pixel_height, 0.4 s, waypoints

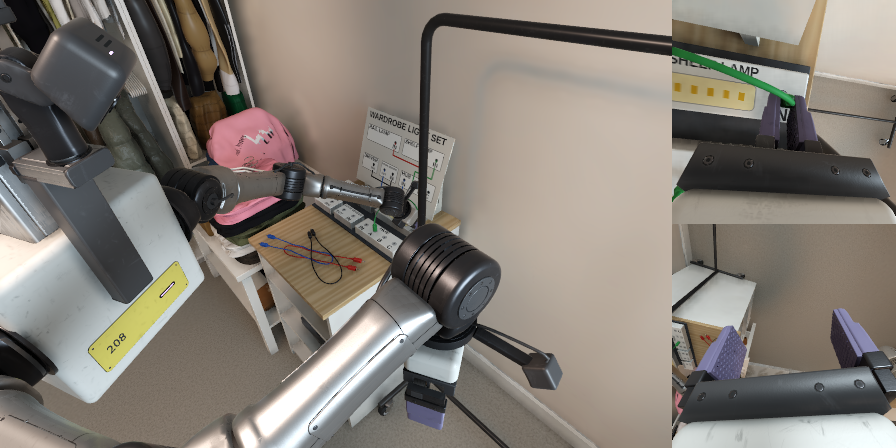R 68 441 244, 0 100 0, -40 0 -92, 94. L 169 857 1032, 46 82 35, 61 0 -79, 12. Base. Camera 937, -7 63 78, 99 12 0

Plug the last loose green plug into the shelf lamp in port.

R435372496 L413222075500500500488 B500500500
